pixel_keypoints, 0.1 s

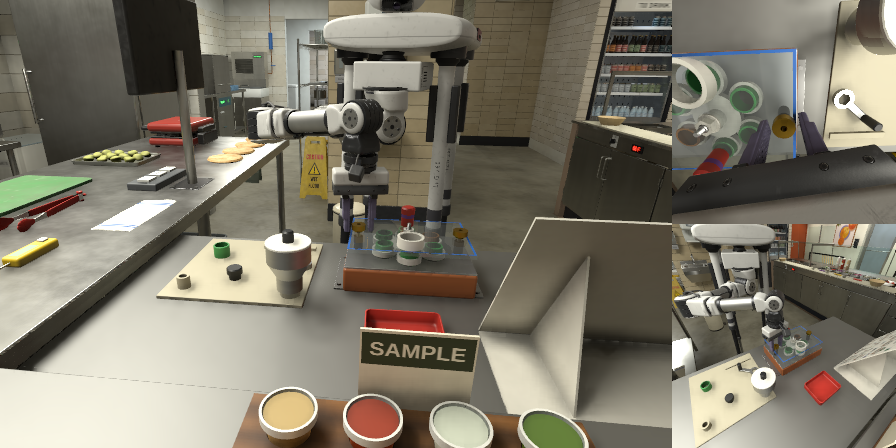R 48 2 873, -1 93 36, -100 2 -8, 40. Base. Camera 418, 1 -93 -36

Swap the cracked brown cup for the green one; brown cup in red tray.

R523418501535501497508500505 B500500500
